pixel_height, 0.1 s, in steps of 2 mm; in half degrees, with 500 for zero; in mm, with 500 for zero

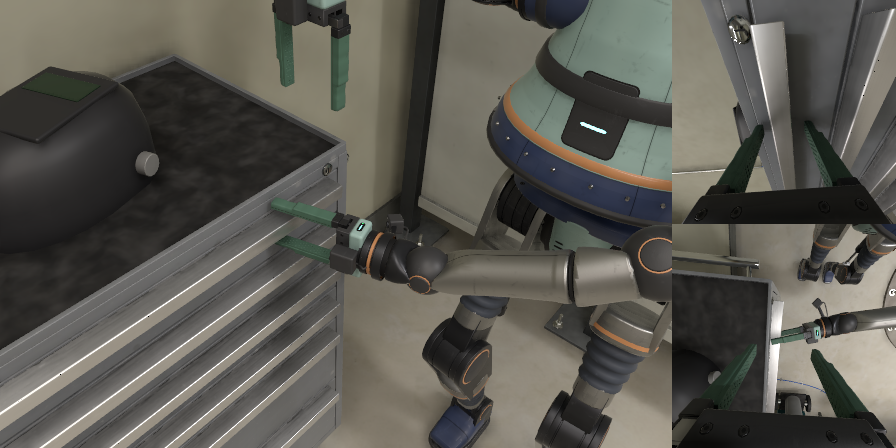R -29 389 705, 0 100 0, 74 0 -68, 80. L -78 604 686, -91 -1 42, -1 100 0, 59. Camera 1518, 0 66 75, 100 -1 0

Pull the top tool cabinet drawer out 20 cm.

L281222457500500500462
